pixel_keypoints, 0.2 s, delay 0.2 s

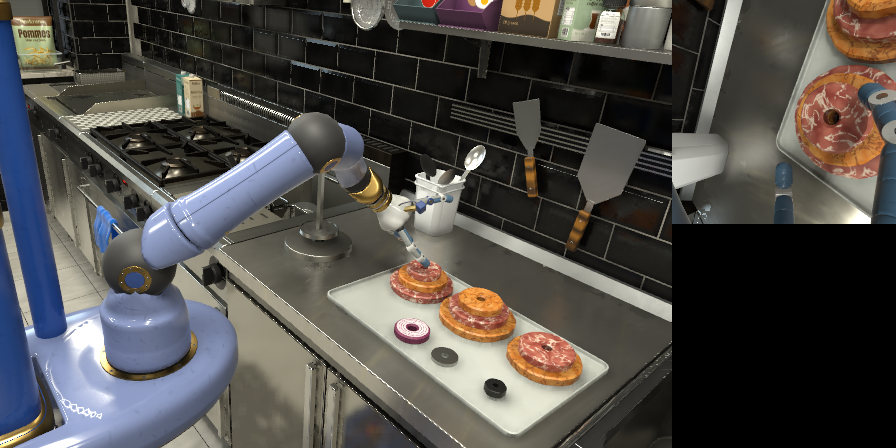R 208 34 1278, 68 56 48, -66 75 5, 140, tips 0 -112 126, 67 39 147, -39 22 146. Base. Camera 673, 6 -91 -41

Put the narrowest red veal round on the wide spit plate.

R559480497613481499570563493t500500500i500500500m500501501 B500500500
